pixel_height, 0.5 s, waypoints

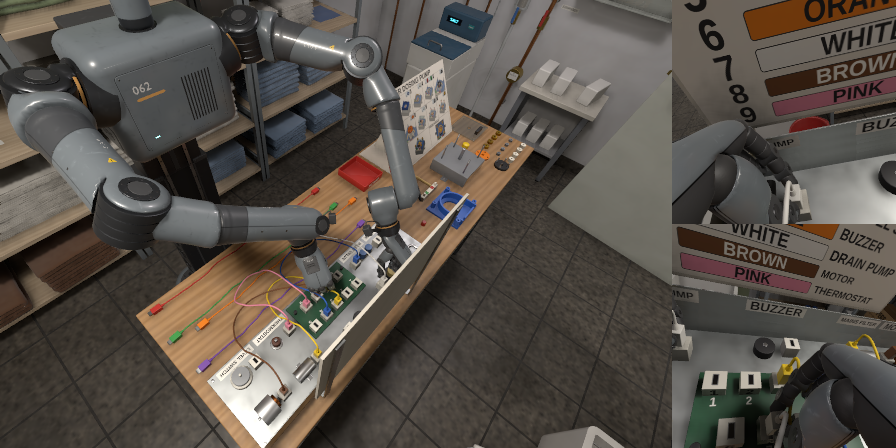R 35 802 408, 21 96 19, 31 12 -94, 0, tips 9 34 123, 24 55 124, 6 45 64, -14 43 57. L 202 804 431, -25 92 -29, -88 -10 45, 2, tips 15 -33 123, 24 -57 124, 6 -45 64, -14 -43 57. Base. Camera 858, 6 79 60, 100 -8 0

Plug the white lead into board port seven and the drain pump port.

R325280064500500500515t508491500i501513500m500499511r500498512 L386274063500500499506t500504500i500496500m500500500r500500499 B500500500
